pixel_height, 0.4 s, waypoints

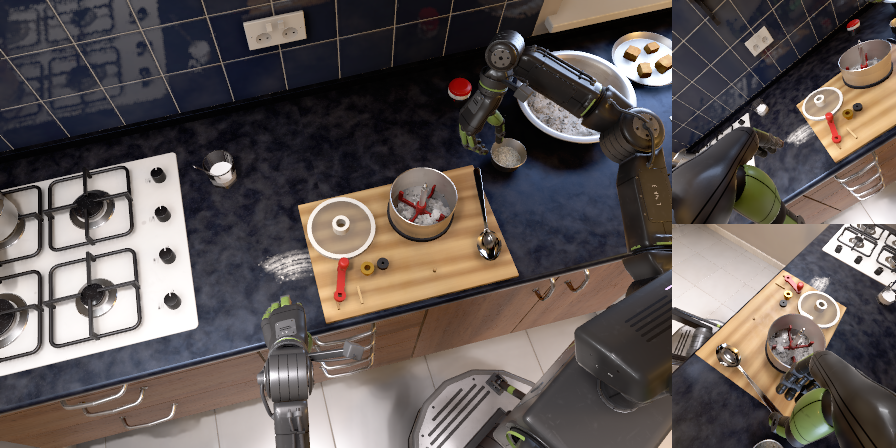R 301 1051 722, 46 88 -12, -85 39 -36, 23, tips 15 28 124, 21 66 125, 4 66 125, -12 66 122, -28 68 109. L -109 1013 278, 2 100 4, 23 3 -97, 96, tips 15 12 123, 21 -106 124, 4 -106 125, -13 -107 122, -28 -104 102. Base. Camera 1263, -4 89 45, 100 4 0

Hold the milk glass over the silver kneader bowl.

R486140215505515497505t500496500i500504500m500504500r500504500l500505500 L300335250 B500500500
